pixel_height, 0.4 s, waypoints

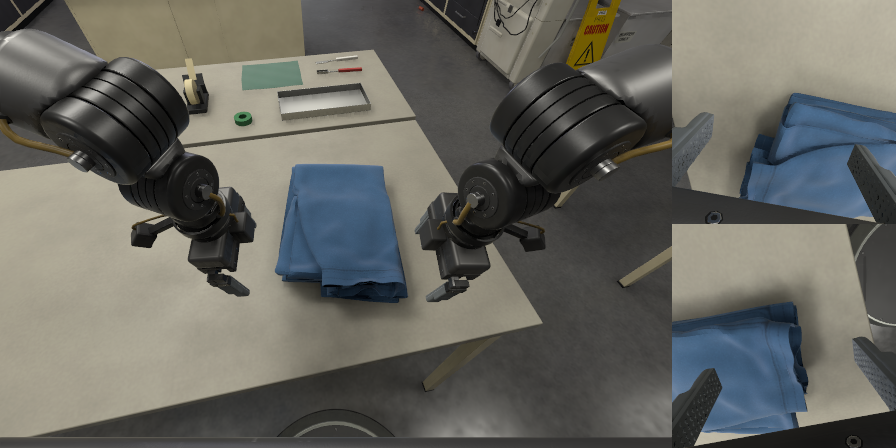R 151 436 264, -13 98 17, 3 17 -98, 107. L -151 436 275, 12 98 17, -3 -17 98, 110. Base. Head 0 52. Camera 627, 0 79 62, 100 0 0

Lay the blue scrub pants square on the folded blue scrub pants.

R481241210500500500500 L194240209500500500500 B500500500
